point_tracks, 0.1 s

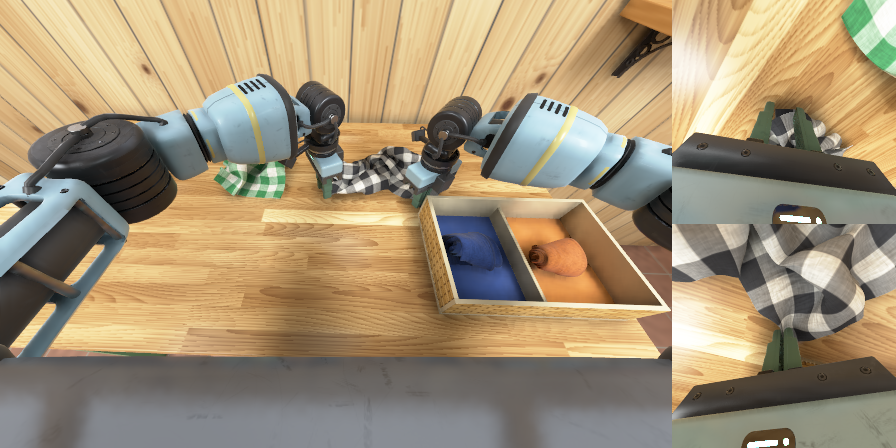R 207 -56 563, 0 57 82, 87 -40 28, 3. L -30 -91 576, -1 57 82, -41 -75 52, 28. Base. Head 0 55. Camera 1242, 0 -57 -82
0: (434.7, 162.6, 0.464)
1: (413.9, 202.2, 0.560)
2: (420.9, 198.9, 0.566)
10: (321.2, 148.3, 0.477)
11: (319.8, 181.6, 0.588)
12: (326.9, 194.1, 0.563)
base: (0.000, 0.000, 0.000)
head: (0.001, 0.960)

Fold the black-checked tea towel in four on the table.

0: (434.1, 164.1, 0.468)
1: (413.4, 203.4, 0.563)
2: (420.5, 199.9, 0.569)
10: (321.8, 150.4, 0.483)
11: (320.4, 183.0, 0.594)
12: (327.4, 195.5, 0.569)
